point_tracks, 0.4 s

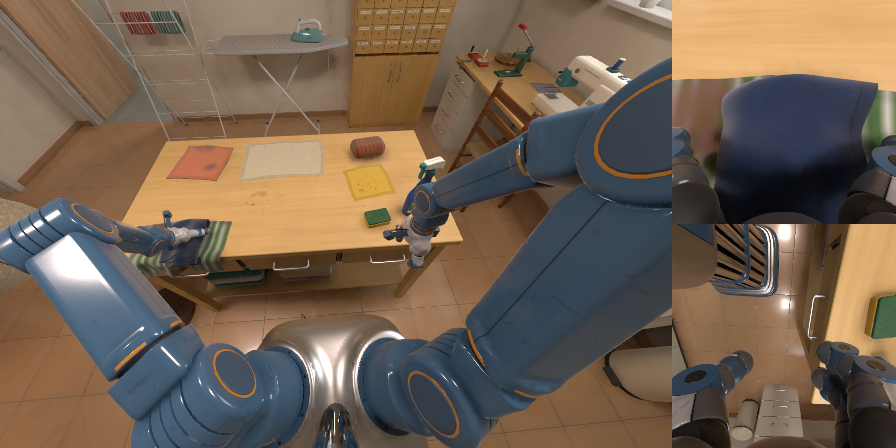R 204 69 630, 0 56 83, -8 -83 55, 56, tips 0 -40 116, 15 39 118, -15 39 118. L -579 40 848, -18 -4 98, 97 -15 18, 115, tips 0 92 100, 15 -88 105, -15 -90 103. Camera 1613, 0 -56 -83
0: (421.5, 224.0, 0.530)
1: (411.3, 260.1, 0.609)
2: (404.3, 235.9, 0.651)
3: (0.000, -0.040, 0.116)
4: (0.015, 0.039, 0.118)
5: (-0.015, 0.039, 0.118)
10: (164.2, 237.0, 0.730)
11: (201.3, 230.9, 0.860)
12: (162.4, 236.4, 0.836)
13: (0.000, 0.092, 0.100)
14: (0.015, -0.088, 0.105)
15: (-0.015, -0.090, 0.103)

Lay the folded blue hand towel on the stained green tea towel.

4: (0.015, 0.039, 0.117)
10: (167.1, 239.2, 0.742)
11: (203.2, 232.8, 0.872)
12: (164.8, 238.2, 0.848)
14: (0.015, -0.091, 0.103)
15: (-0.015, -0.091, 0.103)
